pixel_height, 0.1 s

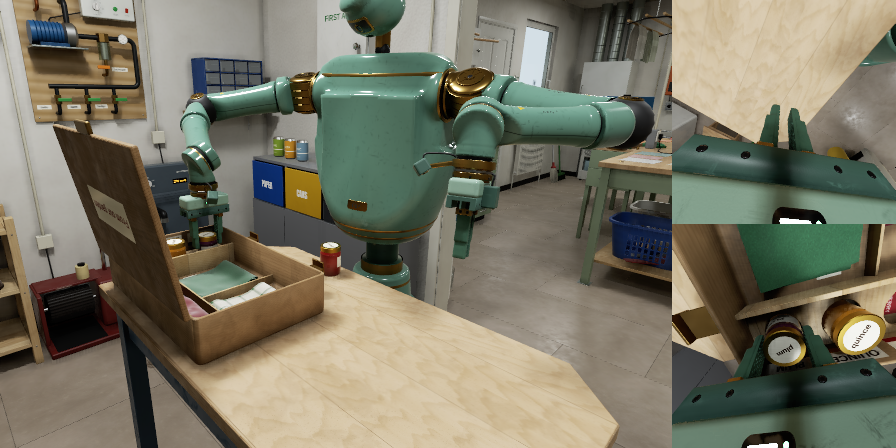R -325 373 1039, -1 100 0, -73 -1 -68, 51. L 216 256 683, -8 98 -15, 49 17 86, 13. Base. Camera 438, 0 30 95, 100 -1 0

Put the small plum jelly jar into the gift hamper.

R206240065500500500515 L460249182 B500500500
